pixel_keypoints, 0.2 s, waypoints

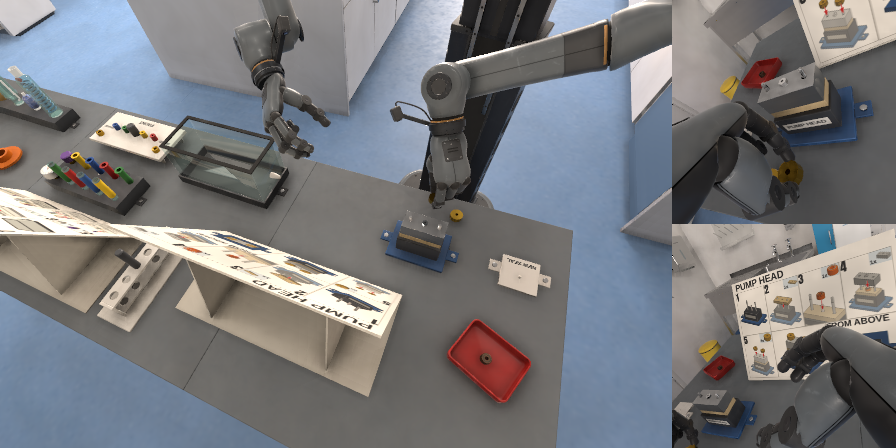R -42 -174 643, 80 55 23, -41 80 -44, 62, tips 17 7 124, 27 86 124, 6 86 124, -13 40 66. L 214 -60 706, 9 52 85, -16 -83 53, 9, tips 15 -29 123, 25 -64 124, 6 -45 63, -13 -42 57. Base. Camera 1420, -8 -53 -85

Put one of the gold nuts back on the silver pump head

R425307500487343502467388498t500499500i500500500m500500500r500500500 L610388461597444464601455470t506480494i498520492m500500500r500499500 B500500500
